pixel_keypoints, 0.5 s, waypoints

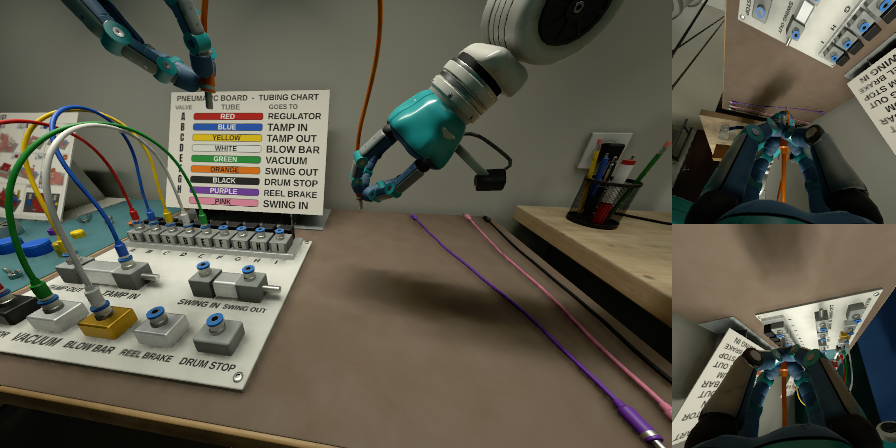R 43 -46 301, -57 58 58, -80 -24 -55, 4, tips 0 -4 122, 5 0 123, 0 13 121, -13 0 121. L -127 -133 196, 52 69 51, -78 15 60, 4, tips 0 3 121, 7 0 123, 0 -14 121, -13 0 121. Base. Head 0 25. Camera 250, 0 -91 -42

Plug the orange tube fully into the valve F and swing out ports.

R604331497535451494525443502t500513491i479500484m500483489r518500489 L184075489350281486358263499t500492495i484500490m500512494r512500493 B504495568
